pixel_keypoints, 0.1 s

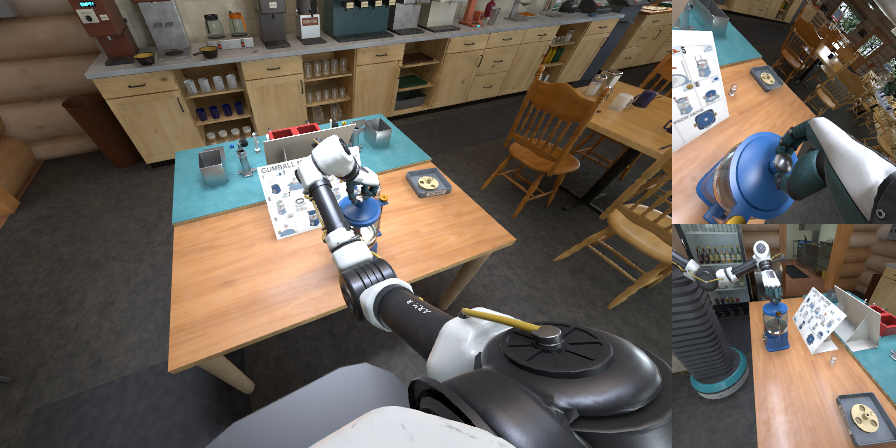R 71 -81 778, 0 67 75, 83 -41 37, 23, tips 10 27 123, 24 64 124, 7 67 125, -10 40 60, -21 40 55. Base. Head -25 48. Camera 839, 0 -67 -74

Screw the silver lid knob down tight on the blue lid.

R525410500518460508526459491t509518495i498494498m499489497r500501497l500500498 B500500500 E501500
